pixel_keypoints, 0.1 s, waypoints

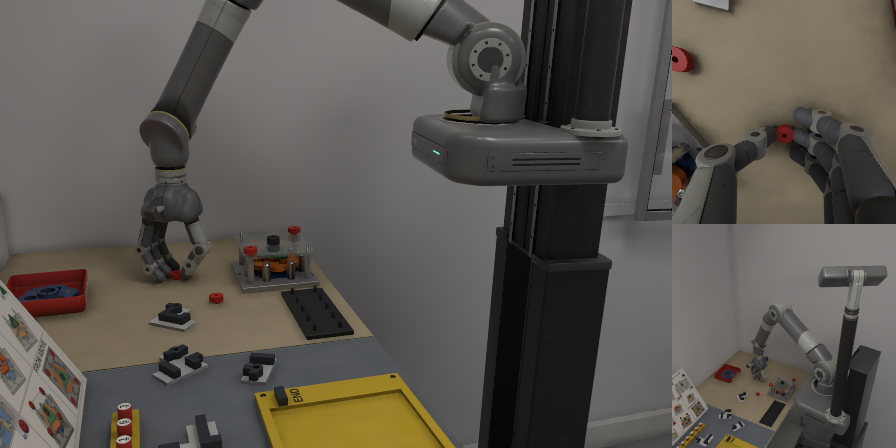R -318 87 1277, -2 96 28, -97 -8 22, 21, tips 0 -22 175, 30 21 178, 0 22 178, -30 20 177. Base. Camera 467, 2 -96 -28

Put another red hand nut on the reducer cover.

R336454493346543496333542491t500507498i500496499m500493498r500496499 B500500500
